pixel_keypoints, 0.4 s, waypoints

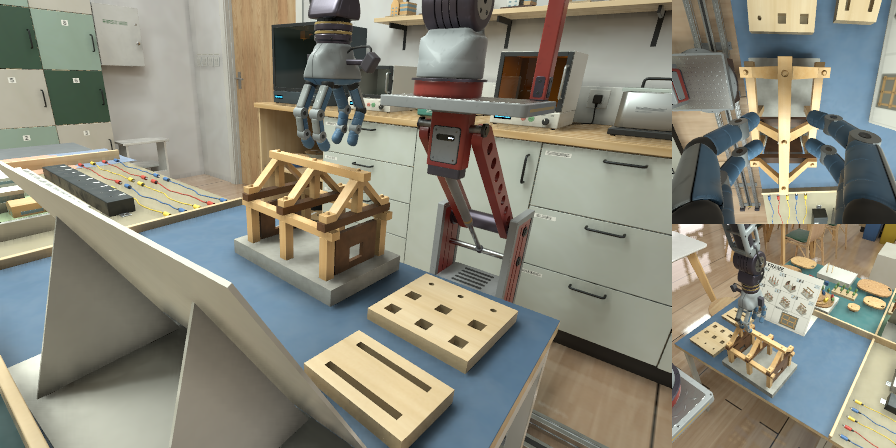R -9 -146 672, -3 93 36, -67 25 -70, 52, tips 18 -34 146, 18 34 146, -18 33 147, -18 -34 146. Base. Camera 356, 3 -93 -36

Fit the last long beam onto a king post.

R529243415544361443503370398t500481500i500519500m500519500r500481500 B500500500
